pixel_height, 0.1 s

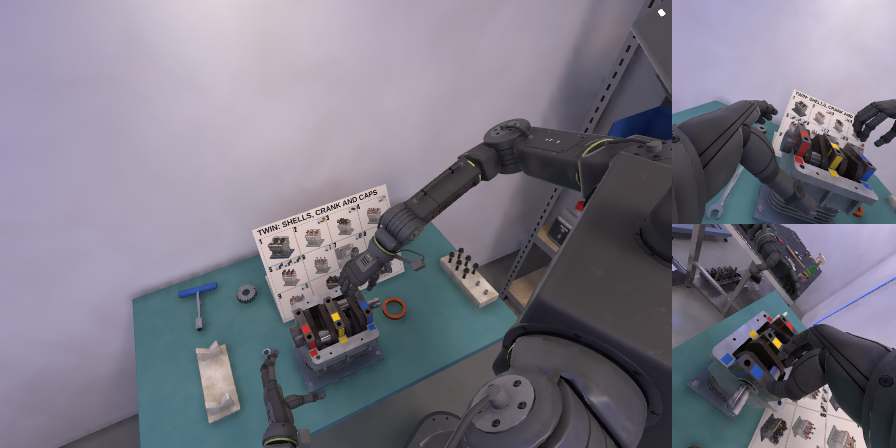R 28 721 477, -4 100 6, -88 -1 -48, 31, tips 13 17 105, 18 61 106, 3 61 105, -10 62 102, -23 63 92. L -106 749 302, 51 36 78, 78 20 -59, 81, tips 12 25 95, 18 -104 95, 3 -104 96, -10 -104 93, -24 -101 75. Base. Camera 976, -3 72 70, 100 4 0

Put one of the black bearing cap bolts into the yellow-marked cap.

R360290256500500500501t500499500i500500500m500500500r500499500l500500500 L299371226t501501499i500500500m500499500l500500501
